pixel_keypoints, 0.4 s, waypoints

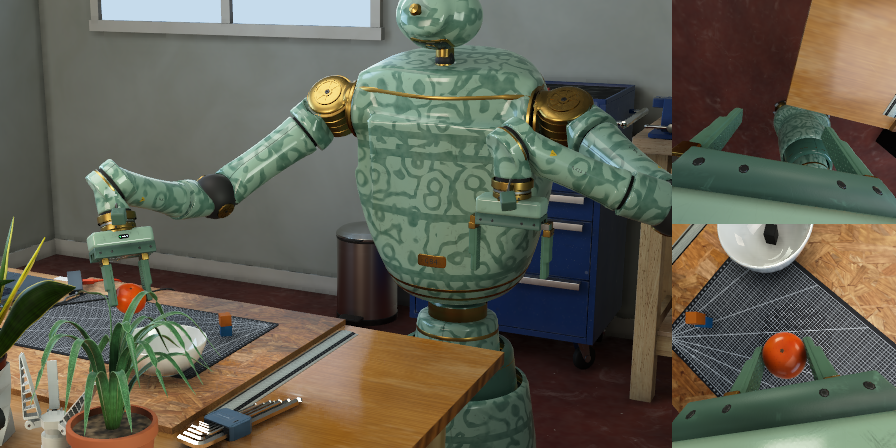R -367 130 1916, 20 97 -14, -88 12 -45, 53. L 293 72 1812, 0 97 24, -89 -10 43, 110. Camera 670, 0 -97 -24

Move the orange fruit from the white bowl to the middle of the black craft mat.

R283538511313630510277639511 L674459500
